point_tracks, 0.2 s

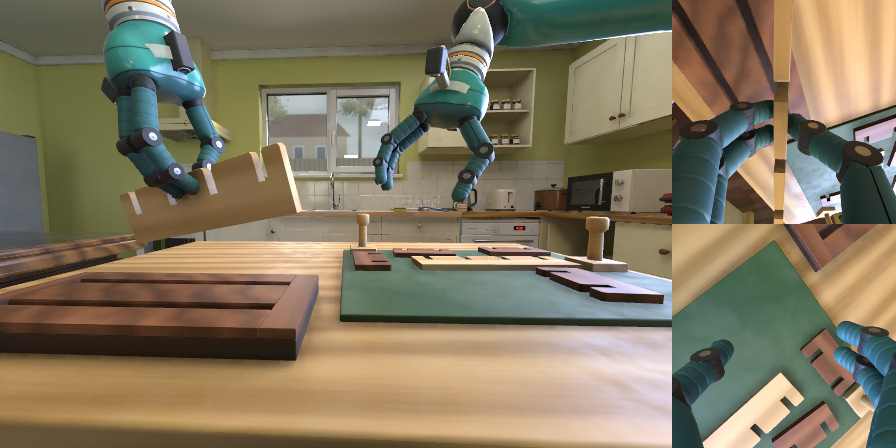R 109 -53 335, -36 93 -6, -77 -26 58, 83, tips 0 -51 145, 12 50 146, -12 50 147. L -156 -47 283, 22 96 15, 39 -22 89, 3, tips 0 8 145, 12 -12 146, -12 -12 146. Base. Head -21 4. Camera 110, 0 -100 -8
0: (450.4, 98.3, 0.342)
1: (461.2, 189.6, 0.305)
2: (384.0, 175.9, 0.366)
3: (0.000, -0.051, 0.145)
4: (0.012, 0.050, 0.146)
5: (-0.012, 0.050, 0.147)
10: (156.0, 63.2, 0.265)
11: (200.5, 178.9, 0.293)
12: (181.5, 180.5, 0.272)
13: (0.000, 0.008, 0.145)
14: (0.012, -0.012, 0.146)
15: (-0.012, -0.012, 0.146)
base: (0.000, 0.000, 0.000)
head: (-0.358, 0.076)

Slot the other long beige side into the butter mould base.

0: (464.5, 117.2, 0.365)
1: (482.2, 203.0, 0.322)
2: (412.6, 197.4, 0.405)
10: (171.1, 83.7, 0.275)
11: (189.1, 197.6, 0.294)
12: (175.3, 197.4, 0.274)
13: (0.000, -0.021, 0.127)
14: (0.012, 0.011, 0.134)
15: (-0.012, 0.011, 0.134)
